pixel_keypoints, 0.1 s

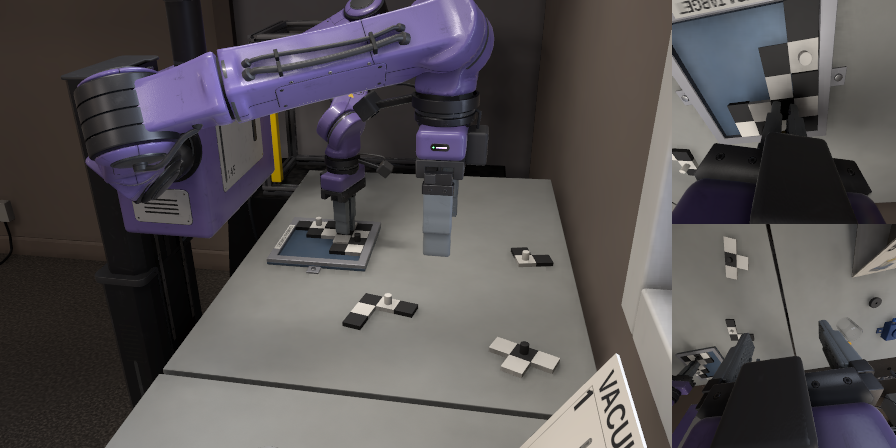R 120 0 706, 4 90 43, -24 42 -87, 94. L 19 4 1264, 5 90 42, 52 -38 76, 11. Base. Camera 1423, -4 -90 -43

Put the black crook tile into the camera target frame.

R607347500 L506422501511501498506507505 B500500500
